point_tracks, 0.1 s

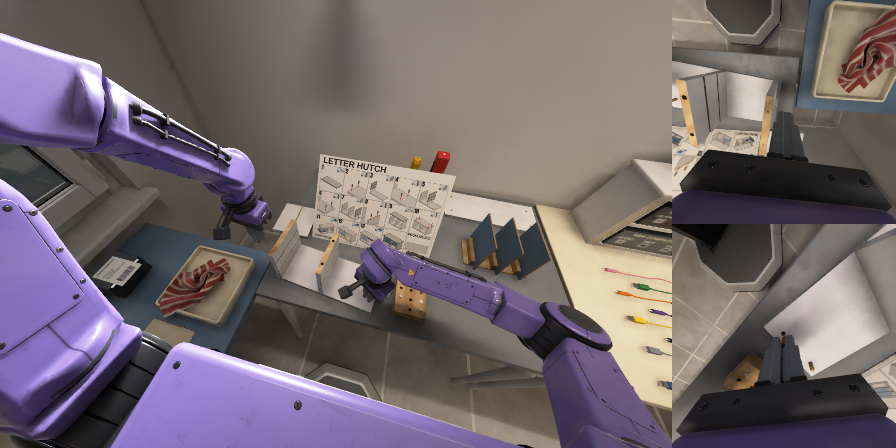R 97 205 646, 0 61 79, -64 -61 47, 6. L -202 32 585, 0 61 79, -93 -28 23, 0. Base. Head 14 52. Camera 699, 0 -62 -79
0: (374.5, 276.4, 0.551)
1: (371.9, 297.6, 0.640)
2: (365.5, 290.7, 0.652)
10: (242.3, 203.8, 0.490)
11: (254.2, 234.0, 0.587)
12: (260.8, 236.2, 0.583)
base: (0.000, 0.000, 0.000)
head: (0.246, 0.908)

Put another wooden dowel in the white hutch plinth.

0: (373.9, 278.8, 0.559)
1: (370.7, 298.5, 0.649)
2: (365.8, 293.2, 0.659)
10: (242.4, 203.8, 0.490)
11: (254.3, 233.9, 0.587)
12: (260.8, 236.2, 0.583)
